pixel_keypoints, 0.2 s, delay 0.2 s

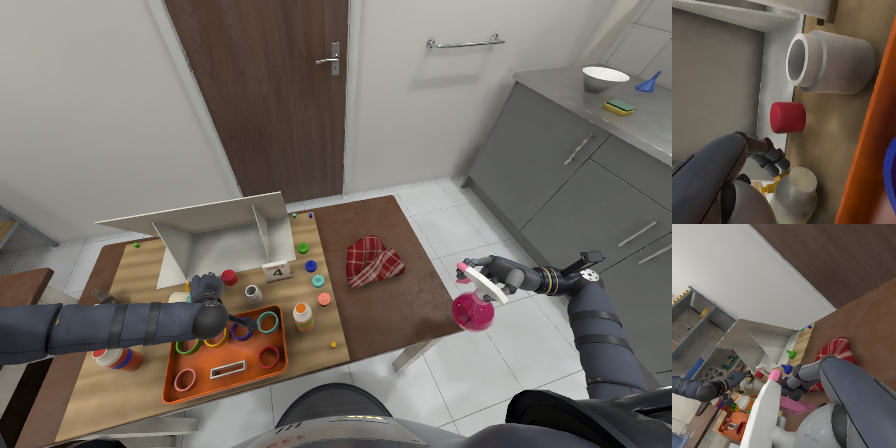R 316 138 549, -88 42 -23, -46 -61 64, 52, tips 15 15 124, 23 78 125, 6 86 125, -10 43 56, -22 42 51. L -372 210 680, -66 47 58, -3 77 -64, 66, tips 15 -7 125, 23 -87 125, 6 -88 125, -10 -40 66, -21 -39 59. Base. Camera 702, 0 -64 -77

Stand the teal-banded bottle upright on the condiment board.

R676554499649605508629576491t502510499i499493499m500496500r500500500l500500500 L382592508360633512371593503t500499500i500502500m500502500r500500500l500500500 B500500500
